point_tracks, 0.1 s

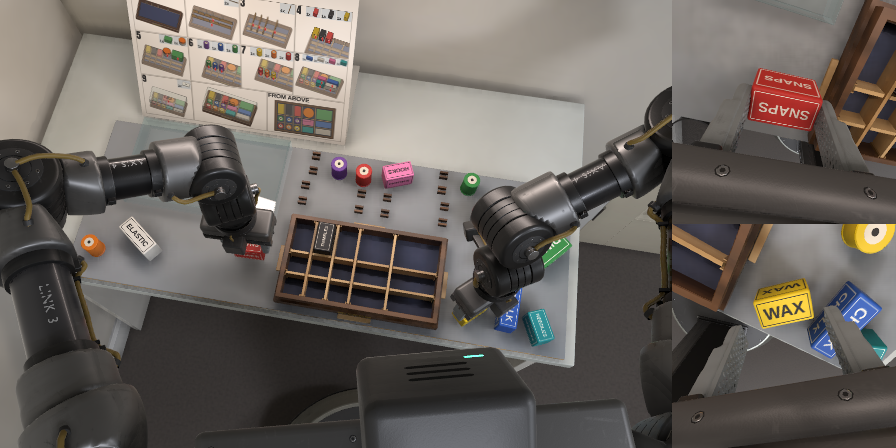R 237 129 1039, 1 36 93, 84 -51 18, 66. L -154 34 1085, 2 35 94, 99 13 -7, 54. Base. Camera 1113, -1 -35 -93
0: (492.7, 281.1, 0.927)
1: (456.0, 314.2, 1.031)
2: (497.3, 286.6, 1.047)
10: (235.3, 217.9, 0.973)
11: (267.6, 245.4, 1.083)
12: (226.3, 240.0, 1.088)
base: (0.000, 0.000, 0.000)

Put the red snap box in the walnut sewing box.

0: (492.9, 281.2, 0.927)
1: (456.2, 314.2, 1.031)
2: (497.5, 286.7, 1.047)
10: (235.1, 213.5, 0.955)
11: (266.1, 242.3, 1.065)
12: (227.7, 236.0, 1.070)
